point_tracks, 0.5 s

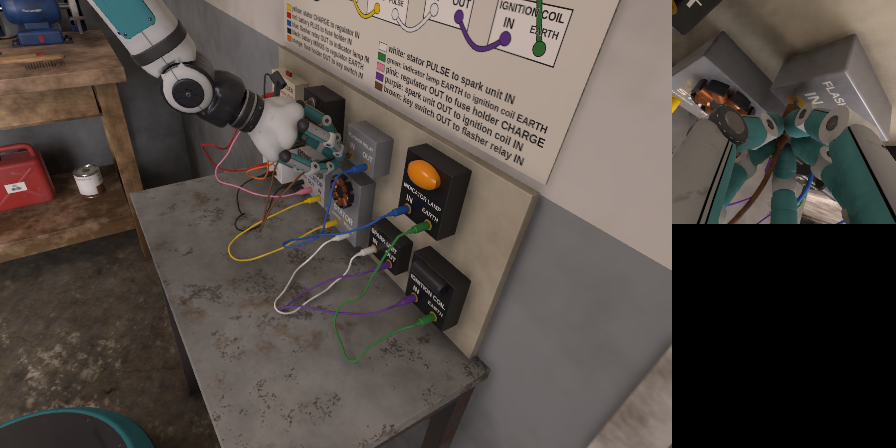R -7 -115 713, 78 32 54, 35 50 -79, 11, tips 0 -13 147, 13 -5 147, 8 11 147, -8 11 147, -13 -4 147. Base. Camera 553, 5 -80 -59
0: (270.2, 123.3, 0.648)
1: (328.0, 151.7, 0.725)
2: (334.3, 158.4, 0.701)
3: (0.000, -0.013, 0.147)
4: (0.013, -0.005, 0.147)
5: (0.008, 0.011, 0.147)
6: (-0.008, 0.011, 0.147)
7: (-0.013, -0.004, 0.147)
base: (0.000, 0.000, 0.000)

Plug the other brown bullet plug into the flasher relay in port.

0: (270.3, 123.3, 0.648)
1: (329.2, 152.7, 0.721)
2: (333.3, 157.1, 0.705)
3: (0.000, -0.004, 0.144)
4: (0.002, -0.001, 0.143)
5: (0.001, 0.001, 0.143)
6: (-0.001, 0.001, 0.143)
7: (-0.002, -0.001, 0.143)
